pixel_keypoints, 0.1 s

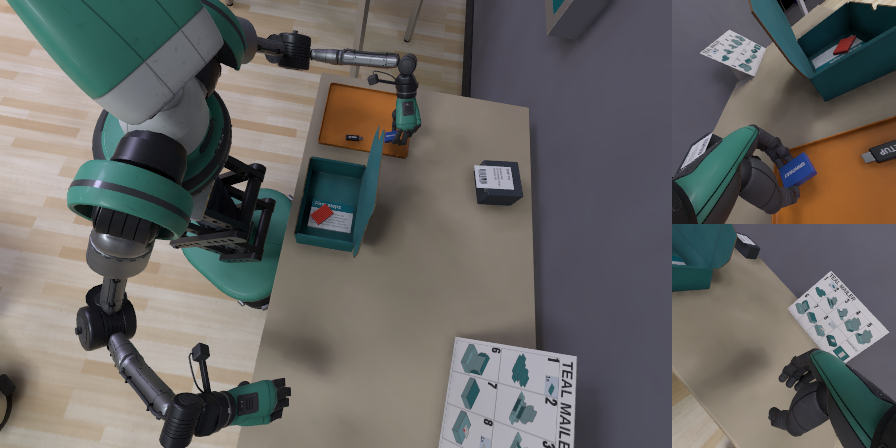R -156 358 743, -4 33 94, 99 -8 7, 38, tips 15 20 125, 21 73 125, 4 73 125, -12 74 122, -28 76 109. L 195 -282 1094, -5 35 93, -16 -93 34, 27, tips 14 -18 125, 24 -60 126, 6 -60 125, -9 -40 60, -21 -39 55. Base. Camera 1756, 5 -33 -94

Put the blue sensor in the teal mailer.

R419753500414743500443739500t500501500i500501501m500500500l500500500 L567319452557352454559365459t503479496i498511496m500507497r500500498l500500499 B500500500
